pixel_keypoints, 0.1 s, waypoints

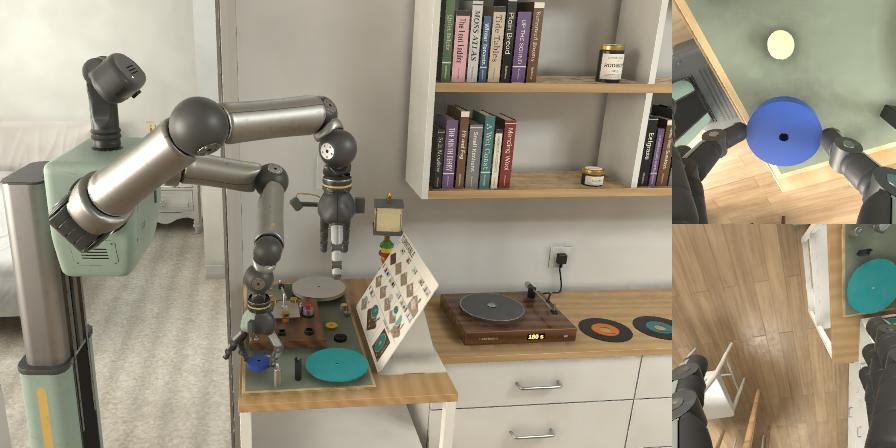R -1 71 1370, -2 95 32, -3 -32 95, 126, tips 0 -75 145, 23 74 147, 0 74 147, -23 74 147. L -206 359 1741, -4 95 32, 94 14 -31, 59, tips 0 39 145, 23 -89 139, 0 -38 147, -23 -86 141. Base. Camera 954, 2 -95 -32

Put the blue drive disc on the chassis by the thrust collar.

R500467500500569500497531500 L426593501436658503414651500t500494500i500506503m500509499r500503501 B500500500
